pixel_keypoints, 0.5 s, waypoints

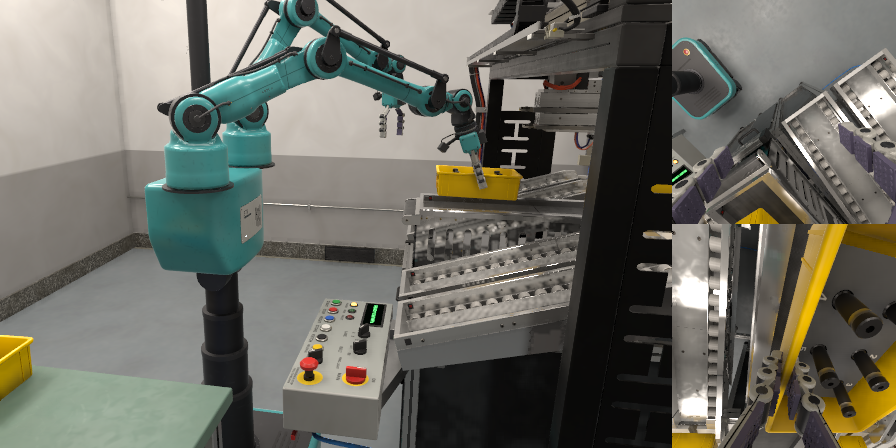R 441 -127 1509, 36 88 31, 17 -39 91, 6. L 207 -326 1858, -1 96 26, 57 -21 79, 116. Camera 1404, 1 -96 -27

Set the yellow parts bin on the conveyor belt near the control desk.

R633401517643455521643453515 L555319500563366500545370500
